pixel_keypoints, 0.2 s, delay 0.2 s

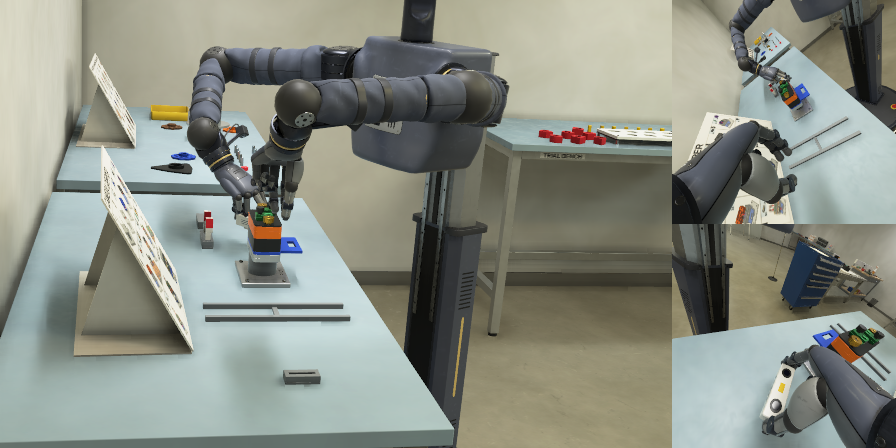R -191 -11 2139, 9 89 45, 77 23 -60, 81, tips 15 0 125, 23 97 127, 6 94 125, -10 40 60, -21 40 54. L -89 -26 1588, -8 96 27, 29 28 -91, 26, tips 14 -26 124, 24 -67 125, 6 -67 125, -10 -40 66, -22 -39 60. Base. Camera 1490, 8 -96 -27

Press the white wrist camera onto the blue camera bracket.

R412346484405415482434426487t500515501i499498500m500487499r500501497l500501498 L451372500450482499443469501t500500500i500500500m500500500r500500500l500500500 B500500500
